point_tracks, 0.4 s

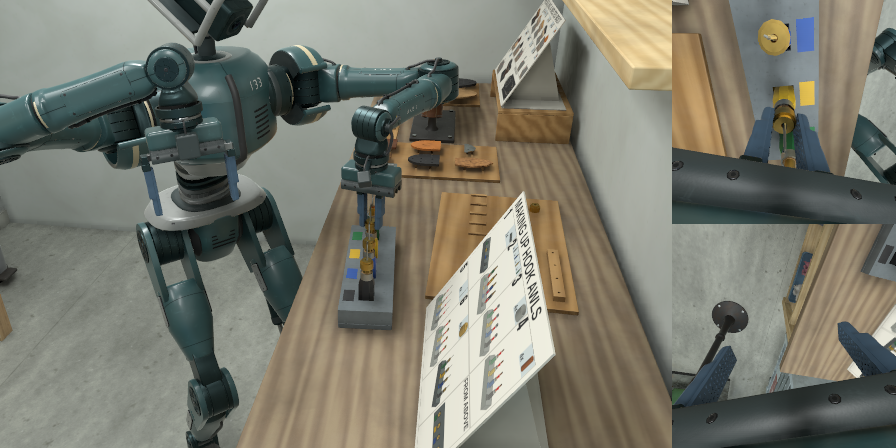R -221 -39 1008, 10 92 38, 94 -21 27, 110. L 71 -6 1294, 2 87 48, -91 -19 38, 22. Base. Camera 1565, -2 -87 -48
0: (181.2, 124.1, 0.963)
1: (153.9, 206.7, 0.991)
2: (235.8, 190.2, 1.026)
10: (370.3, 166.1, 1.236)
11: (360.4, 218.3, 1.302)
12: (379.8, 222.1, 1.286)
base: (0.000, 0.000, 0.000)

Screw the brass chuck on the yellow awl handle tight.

0: (181.1, 124.2, 0.963)
1: (153.9, 206.7, 0.991)
2: (235.7, 190.2, 1.026)
10: (370.3, 166.0, 1.236)
11: (357.7, 217.7, 1.305)
12: (382.5, 222.6, 1.284)
